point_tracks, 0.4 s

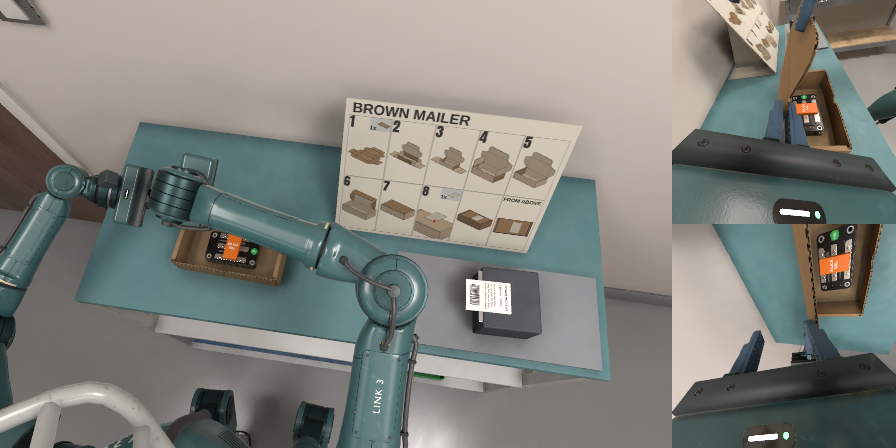R -229 -61 797, -11 -11 99, -22 97 8, 59. L -292 -33 887, 93 21 30, -21 98 -2, 5. Base. Camera 938, 0 -38 -93
0: (190.4, 191.0, 0.678)
1: (209.2, 166.2, 0.794)
2: (200.3, 210.5, 0.800)
10: (119.9, 191.9, 0.851)
11: (184.4, 212.4, 0.886)
12: (187.2, 199.8, 0.887)
base: (0.000, 0.000, 0.000)

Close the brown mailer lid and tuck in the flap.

0: (191.6, 212.9, 0.702)
1: (209.8, 186.2, 0.818)
2: (200.9, 229.4, 0.824)
10: (120.0, 191.7, 0.852)
11: (184.7, 210.7, 0.887)
12: (187.0, 200.7, 0.887)
